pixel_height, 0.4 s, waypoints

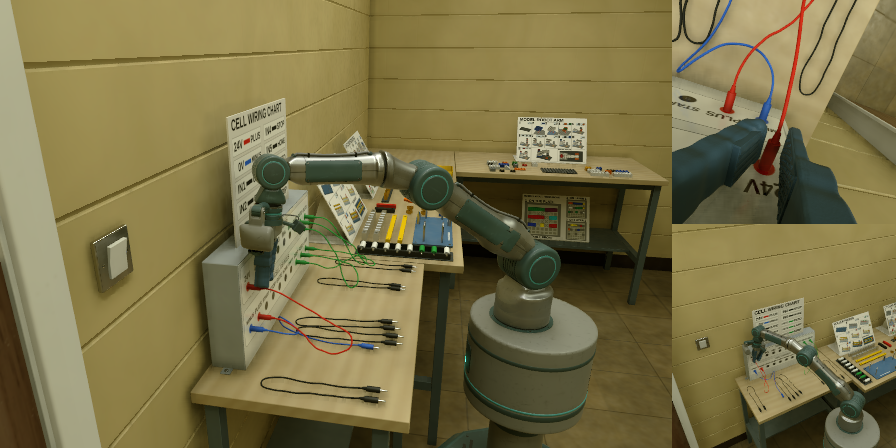R -167 502 1018, -10 98 -17, -11 -18 -98, 17. Base. Camera 716, 0 34 94, 100 0 0

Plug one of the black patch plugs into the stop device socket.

R292272224495444502500 B501500500
